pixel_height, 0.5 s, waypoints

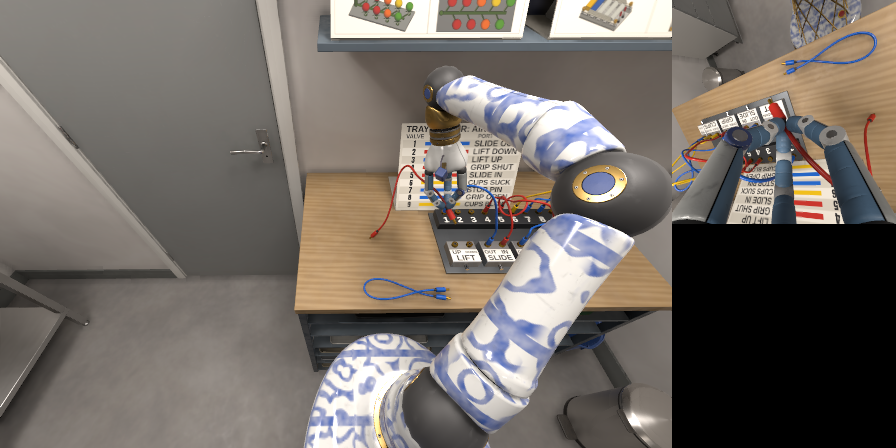R 265 460 456, 24 93 -29, -58 37 72, 4, tips 0 -8 148, 10 6 148, -10 6 148. Base. Head 0 50. Camera 737, 0 77 64, 100 0 0

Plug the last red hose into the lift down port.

R466213214498460500499t500495497i497497499m503498499 B500500500
